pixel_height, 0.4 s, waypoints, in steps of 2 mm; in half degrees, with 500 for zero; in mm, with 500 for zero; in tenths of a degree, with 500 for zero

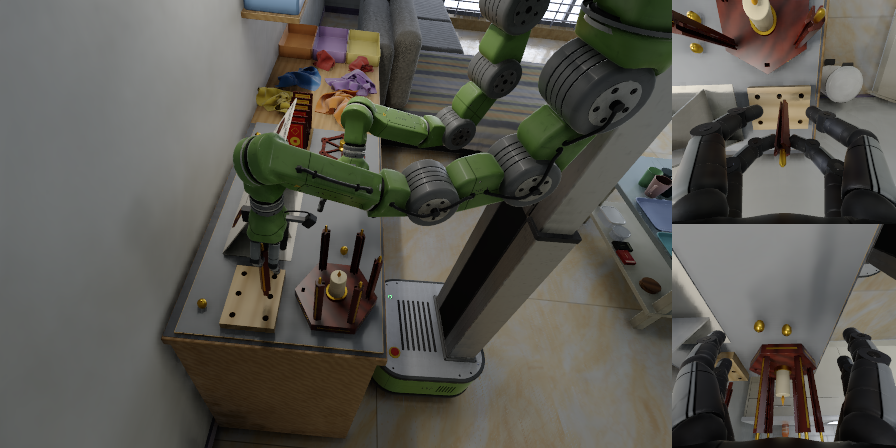R 90 719 720, -3 90 -43, 100 0 -7, 126, tips 19 -74 147, 18 74 147, -18 74 147, -18 -74 147. L -86 621 468, 0 100 0, -12 0 -99, 47, tips 18 31 147, 18 -31 146, -18 -13 143, -18 13 142. Base. Camera 1645, 6 74 67, 100 -8 0

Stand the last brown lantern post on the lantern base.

R346207463i500500500m500500500r500499500 L277254511500534500499t500500500i500499500m500516493r500484493 B500501500
